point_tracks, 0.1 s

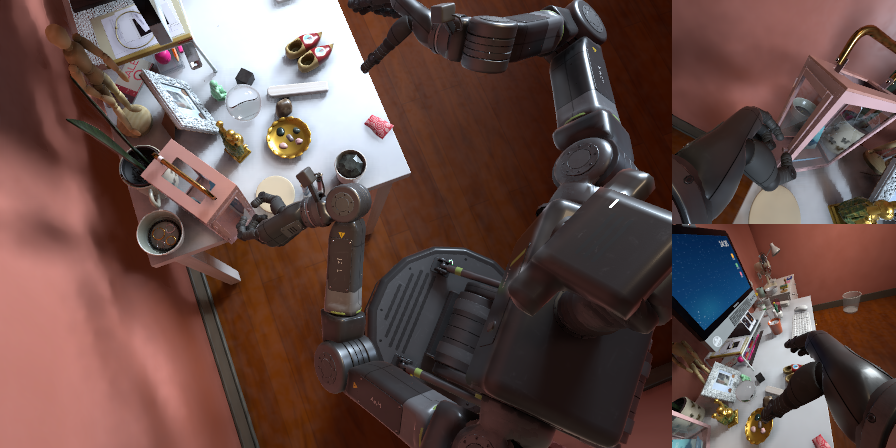R 44 -323 811, -80 22 55, -15 -97 17, 96, tips 15 -12 123, 21 106 124, 4 106 125, -13 107 122, -28 104 102. L -179 -27 950, -71 -34 61, 55 -82 18, 11, tips 17 -29 107, 17 -66 108, 6 -43 74, -10 -40 66, -22 -39 60. Camera 1005, 0 -21 -98
0: (424.1, 0.1, 0.745)
1: (366.0, 65.0, 0.802)
2: (355.0, 3.5, 0.821)
3: (0.015, -0.012, 0.123)
4: (0.021, 0.106, 0.124)
5: (0.004, 0.106, 0.125)
6: (-0.013, 0.107, 0.122)
7: (-0.028, 0.104, 0.102)
10: (284.5, 230.5, 0.876)
11: (250.2, 203.2, 0.953)
12: (241.2, 215.8, 0.947)
13: (0.017, -0.029, 0.107)
14: (0.017, -0.066, 0.108)
15: (0.006, -0.043, 0.074)
16: (-0.010, -0.040, 0.066)
17: (-0.022, -0.039, 0.060)

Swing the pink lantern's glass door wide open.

0: (424.3, 0.1, 0.745)
1: (366.1, 64.9, 0.802)
2: (355.1, 3.4, 0.821)
10: (284.4, 230.4, 0.877)
11: (250.0, 203.3, 0.953)
12: (241.4, 215.3, 0.948)
13: (0.018, -0.031, 0.107)
14: (0.018, -0.063, 0.108)
15: (0.006, -0.043, 0.075)
17: (-0.021, -0.039, 0.060)
